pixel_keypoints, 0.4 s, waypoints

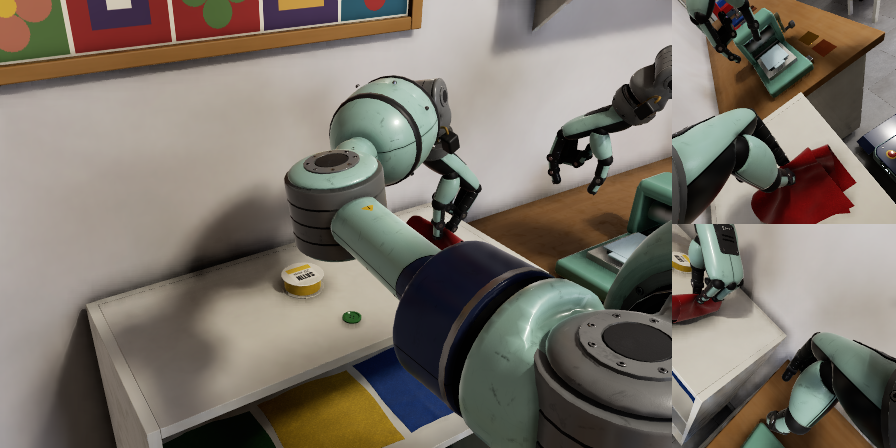R 386 -69 1048, 0 88 47, -74 -31 59, 28, tips 15 17 124, 15 76 126, 6 44 74, -10 41 66. L 167 11 1001, -22 91 34, -84 1 -55, 0, tips 15 -38 125, 16 -52 126, 6 -45 63, -10 -43 55. Camera 566, 0 -88 -48

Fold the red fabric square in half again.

R748328500750441500722429500t500500500i500500500m500499500r500500500 L644423529617529528626528528t501487496i502513495m500500500r500500500
